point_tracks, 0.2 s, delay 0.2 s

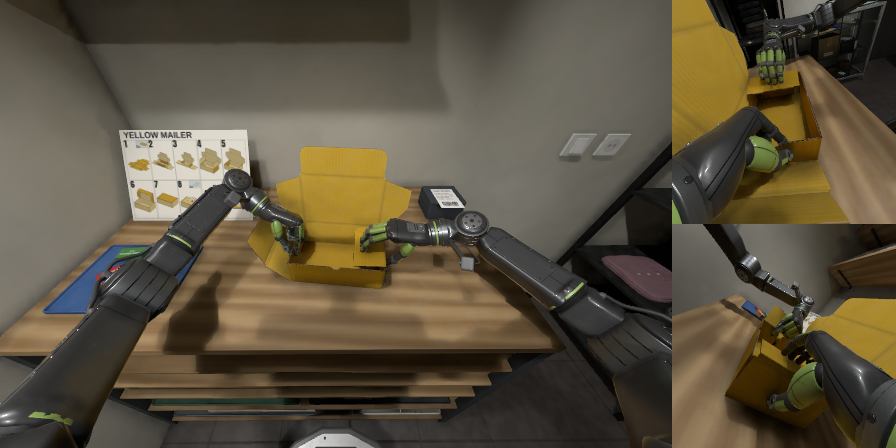R 106 79 581, -57 58 58, -81 -52 -28, 67, tips 15 6 125, 21 88 125, 4 89 126, -13 87 122, -28 89 109. L -113 74 600, 17 96 24, -98 18 -4, 0, tips 15 -40 124, 17 -52 125, 7 -45 63, -10 -43 56, -22 -42 51. Base. Head 0 40. Camera 502, 0 -77 -64
0: (411.3, 227.2, 0.511)
1: (388.2, 261.4, 0.593)
2: (362.7, 245.4, 0.569)
3: (0.015, 0.006, 0.125)
4: (0.021, 0.088, 0.125)
5: (0.004, 0.089, 0.126)
6: (-0.013, 0.087, 0.122)
7: (-0.028, 0.089, 0.109)
10: (282.7, 207.0, 0.571)
11: (289.0, 251.3, 0.599)
12: (296.4, 249.9, 0.600)
13: (0.015, -0.040, 0.124)
14: (0.017, -0.052, 0.125)
15: (0.007, -0.045, 0.063)
16: (-0.010, -0.043, 0.056)
17: (-0.022, -0.042, 0.051)
base: (0.000, 0.000, 0.000)
head: (-0.001, 0.697)

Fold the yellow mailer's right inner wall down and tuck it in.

0: (409.6, 231.9, 0.520)
1: (388.8, 265.2, 0.602)
2: (363.2, 250.6, 0.580)
4: (0.021, 0.087, 0.125)
5: (0.004, 0.087, 0.126)
7: (-0.028, 0.088, 0.109)
10: (283.2, 207.7, 0.573)
11: (289.1, 252.0, 0.600)
12: (296.5, 250.6, 0.601)
13: (0.020, -0.062, 0.115)
14: (0.021, -0.029, 0.115)
